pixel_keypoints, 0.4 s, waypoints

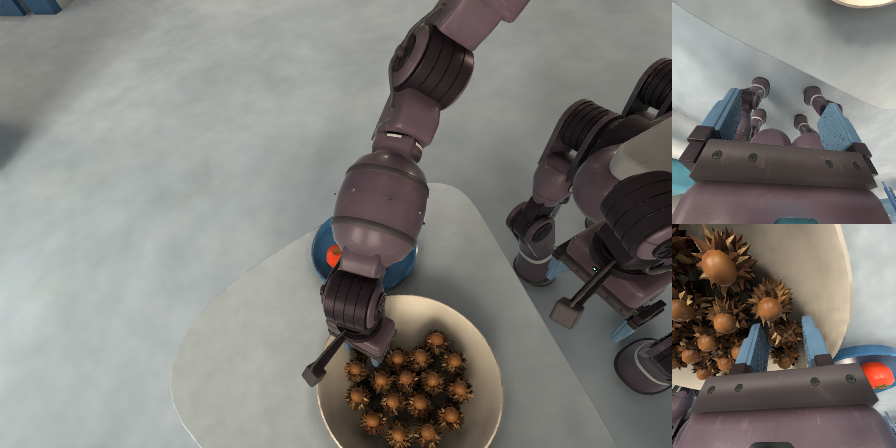R 51 206 689, 15 60 78, -83 -35 43, 43. L 338 96 539, 15 60 78, -46 -66 59, 94. Camera 1113, -15 -60 -78

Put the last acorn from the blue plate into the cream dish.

R523572477548646474513611486 L790531499719560499791659499
